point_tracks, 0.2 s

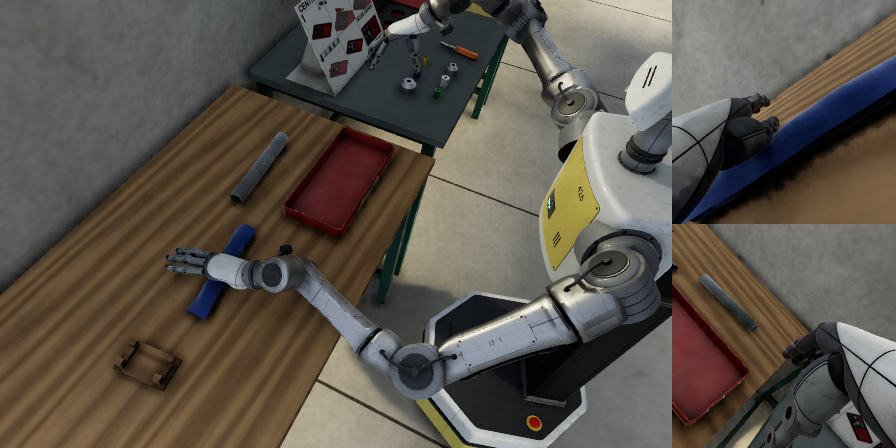R 157 -416 1276, -5 62 78, -98 -17 7, 104, tips 9 -10 133, 25 112 135, 7 113 135, -11 113 131. L -292 134 1153, -44 46 77, 85 48 21, 42, tips 30 -102 103, 29 -155 105, 5 -165 110, -19 -157 106. Base. Camera 1803, 5 -62 -78
0: (401.2, 24.1, 1.182)
1: (417.2, 70.1, 1.272)
2: (371.1, 63.5, 1.280)
3: (0.009, -0.010, 0.133)
4: (0.025, 0.112, 0.135)
5: (0.007, 0.113, 0.135)
6: (-0.011, 0.113, 0.131)
10: (227.1, 258.8, 1.060)
11: (225.1, 284.5, 1.159)
12: (202.0, 272.8, 1.146)
13: (0.030, -0.102, 0.103)
14: (0.029, -0.155, 0.105)
15: (0.005, -0.165, 0.110)
16: (-0.019, -0.157, 0.106)
base: (0.000, 0.000, 0.000)

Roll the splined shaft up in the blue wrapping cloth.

0: (400.4, 24.4, 1.182)
1: (416.6, 70.3, 1.272)
2: (370.5, 63.7, 1.281)
10: (226.4, 261.5, 1.067)
11: (225.6, 287.5, 1.166)
12: (200.4, 274.8, 1.152)
13: (0.028, -0.096, 0.109)
